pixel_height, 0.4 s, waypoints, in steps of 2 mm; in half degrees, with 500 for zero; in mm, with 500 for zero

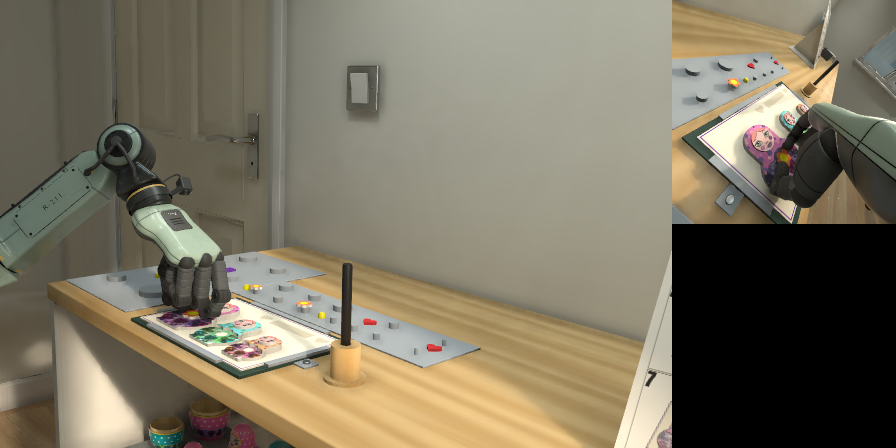R -197 327 1026, 0 100 0, 77 0 -63, 12, tips 22 34 129, 24 76 131, 8 54 79, -13 51 70. Camera 1140, 0 18 98, 100 -3 0

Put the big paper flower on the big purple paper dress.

R193317405500500500488t500503498i501495498m500500500r500500501
